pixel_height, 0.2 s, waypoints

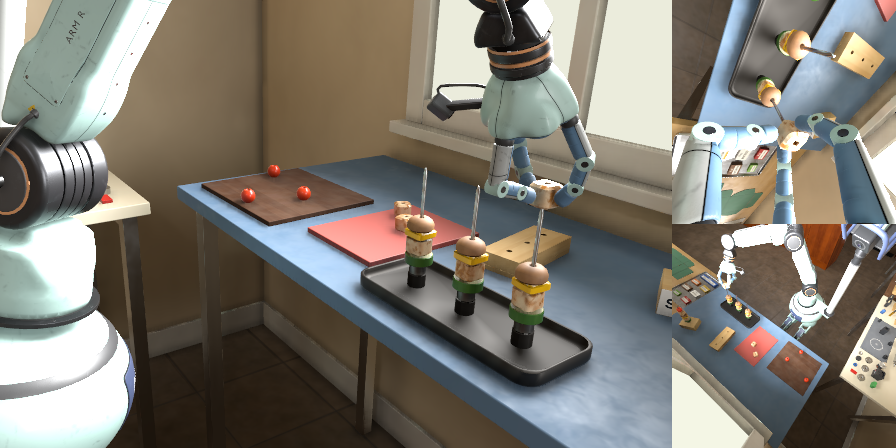R 229 201 654, 31 92 22, 76 -38 53, 26, tips 0 -16 133, 21 11 148, -20 12 148. Base. Camera 405, 1 35 94, 100 -3 0

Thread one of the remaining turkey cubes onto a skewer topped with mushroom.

R536202193500500500485t500500500i494498498m507499498
